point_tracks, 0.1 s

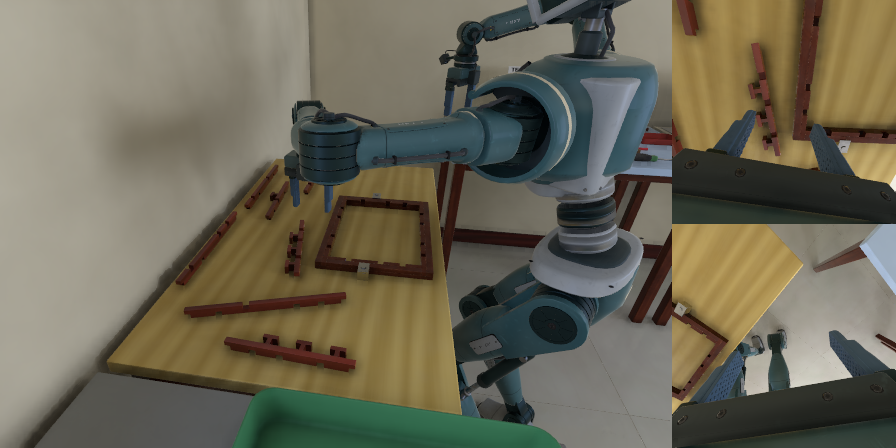R 376 -356 1211, 0 87 50, 71 -35 61, 110. L -57 -48 933, 0 86 51, 94 17 -30, 70. Base. Camera 548, 0 -86 -50
0: (463.7, 65.8, 1.151)
1: (445.8, 111.1, 1.171)
2: (467.9, 103.8, 1.250)
10: (309.4, 154.6, 0.872)
11: (328.7, 205.8, 0.920)
12: (293.8, 199.8, 0.946)
base: (0.000, 0.000, 0.000)

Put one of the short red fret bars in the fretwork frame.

10: (302.0, 163.8, 0.868)
11: (321.7, 213.2, 0.922)
12: (286.8, 209.8, 0.936)
